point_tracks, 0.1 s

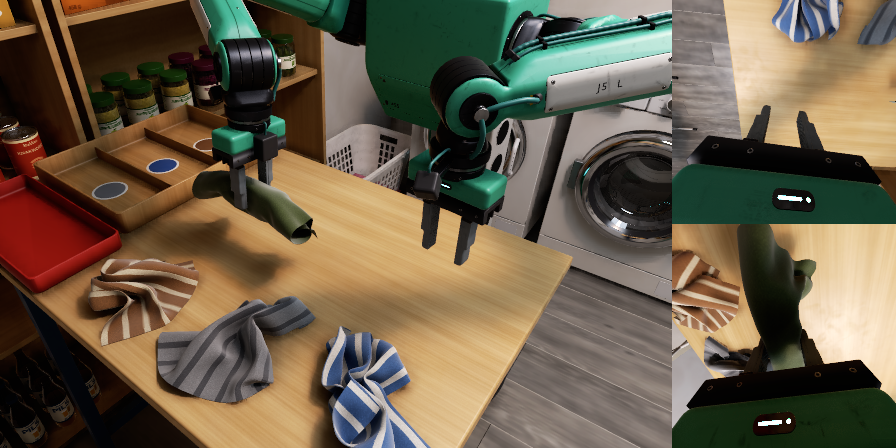R -135 -47 811, -4 85 53, 63 -39 67, 42. L 146 30 663, 1 81 59, -73 -40 56, 40. Base. Camera 551, -1 -81 -58
0: (248.3, 123.7, 0.747)
1: (237.6, 200.8, 0.790)
2: (265.9, 187.4, 0.832)
10: (456.2, 166.6, 0.592)
11: (425.8, 236.0, 0.680)
12: (464.0, 255.0, 0.647)
base: (0.000, 0.000, 0.000)

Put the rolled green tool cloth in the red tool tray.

0: (248.7, 122.6, 0.747)
1: (239.0, 199.2, 0.791)
2: (265.2, 186.9, 0.830)
10: (456.5, 166.0, 0.593)
11: (426.1, 235.5, 0.680)
12: (464.3, 254.4, 0.647)
base: (0.007, 0.002, 0.000)
